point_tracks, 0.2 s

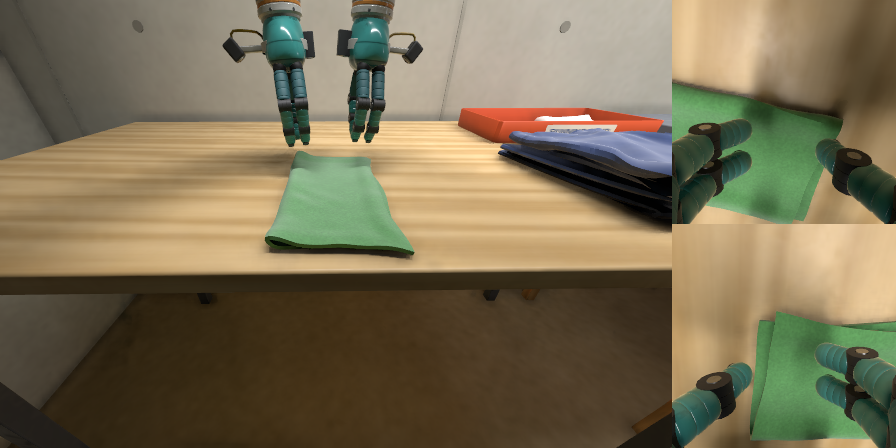R 38 -164 434, -8 87 49, 17 49 -85, 40, tips 0 -29 146, 12 28 147, -12 28 146. L -65 -151 416, 8 89 46, -16 -44 88, 40, tips 0 29 145, 12 -28 147, -12 -29 147. Base. Head 0 32. Camera 155, 0 -85 -53
0: (367.4, 43.0, 0.375)
1: (353.2, 125.1, 0.459)
2: (361.8, 131.0, 0.408)
3: (0.000, -0.029, 0.146)
4: (0.012, 0.028, 0.147)
5: (-0.012, 0.028, 0.146)
10: (283.4, 43.1, 0.361)
11: (295.4, 129.2, 0.443)
12: (296.3, 133.6, 0.389)
13: (0.000, 0.029, 0.145)
14: (0.012, -0.028, 0.147)
15: (-0.012, -0.029, 0.147)
base: (0.000, 0.000, 0.000)
head: (0.001, 0.559)

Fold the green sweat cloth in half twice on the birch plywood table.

0: (365.2, 49.7, 0.384)
1: (353.4, 129.9, 0.466)
2: (358.6, 135.0, 0.413)
4: (0.012, 0.028, 0.146)
10: (289.1, 53.4, 0.382)
11: (301.5, 134.1, 0.462)
12: (299.4, 138.4, 0.408)
15: (-0.012, -0.028, 0.147)
